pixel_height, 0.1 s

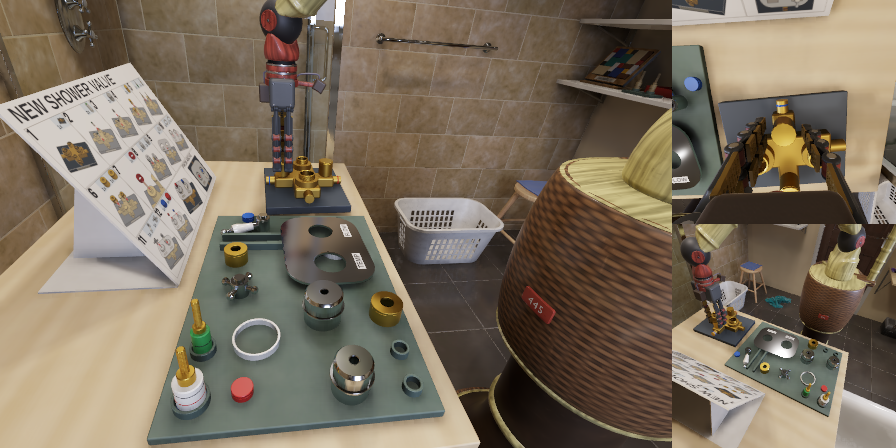R -104 283 763, 1 100 0, -15 1 99, 50. Camera 372, 4 51 86, 100 -8 0

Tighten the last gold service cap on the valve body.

R282158089500483501500
